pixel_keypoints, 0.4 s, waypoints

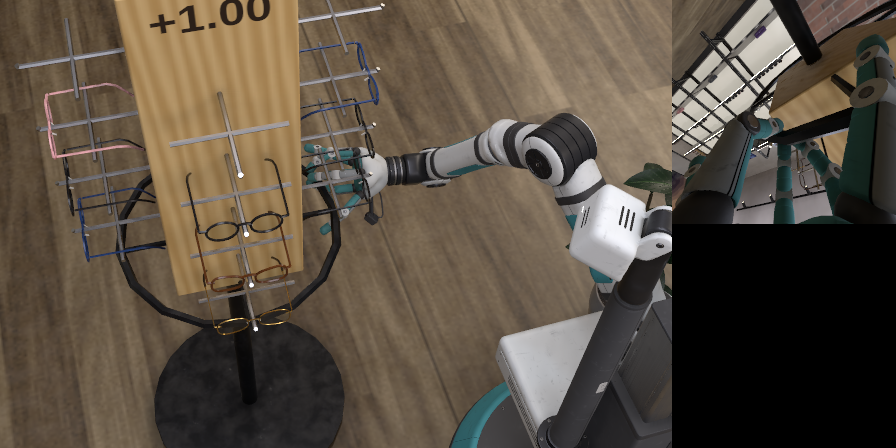R -46 -93 2016, -98 9 -16, 8 -59 -81, 14, tips 0 -15 145, 106 -35 135, 8 11 145, -9 14 146, -107 -35 134. Camera 2346, 2 -58 -81

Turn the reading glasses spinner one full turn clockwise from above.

R553466478493467481494459486t500509495i490503507m497495497r504493496l509503507
